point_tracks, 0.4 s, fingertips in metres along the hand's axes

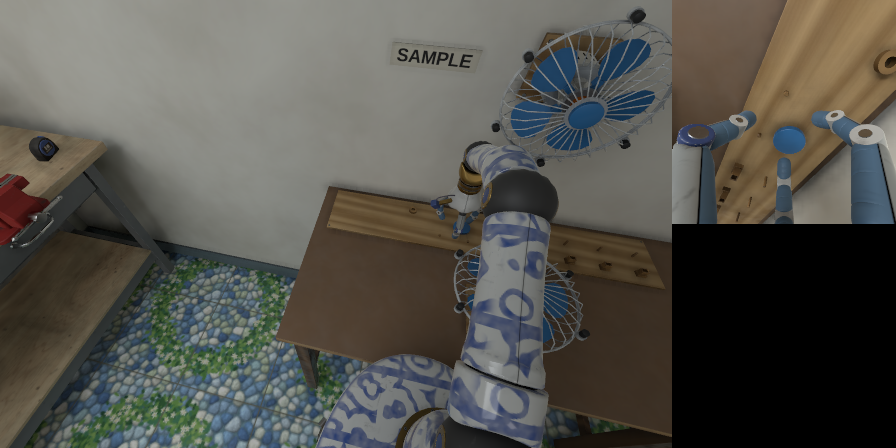R 362 -2 934, 7 64 77, 26 -76 60, 72, tips 0 -44 147, 38 22 147, -38 22 147. Base. Camera 1548, 0 -62 -78
0: (464.9, 194.3, 0.842)
1: (454.3, 234.1, 0.906)
2: (455.0, 211.2, 0.961)
3 thumb: (0.000, -0.044, 0.147)
4 index: (0.038, 0.022, 0.147)
5 middle: (-0.038, 0.022, 0.147)
base: (0.000, 0.000, 0.000)

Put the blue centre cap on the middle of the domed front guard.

0: (474.2, 194.3, 0.865)
1: (462.6, 232.9, 0.931)
2: (462.9, 210.6, 0.986)
4 index: (0.037, 0.022, 0.147)
